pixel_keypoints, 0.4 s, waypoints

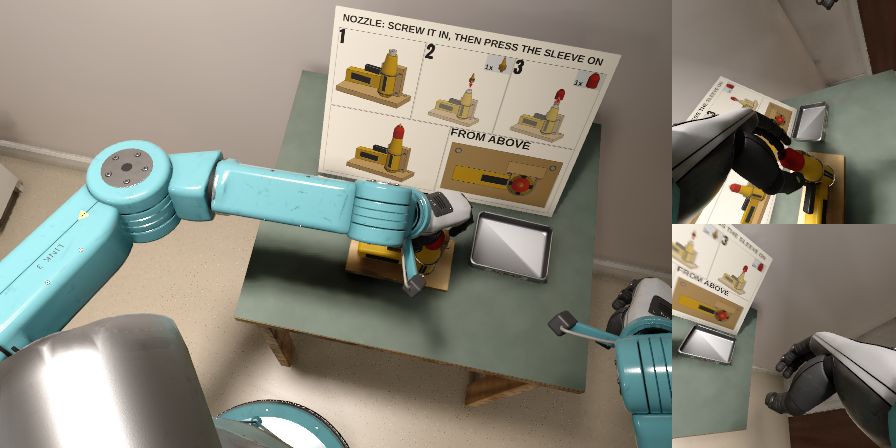R 349 123 744, 0 36 93, 68 -68 27, 34, tips 15 22 124, 24 71 125, 7 71 125. L 144 17 868, -1 36 93, -85 49 -19, 44, tips 15 -17 124, 24 -76 125, 7 -77 125. Base. Camera 975, 0 -36 -93

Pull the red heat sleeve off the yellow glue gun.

R825610500763671499789620501t500500500i500500500m500500500 L611472510577535509615501509t500499500i500500500m500500500 B500500500
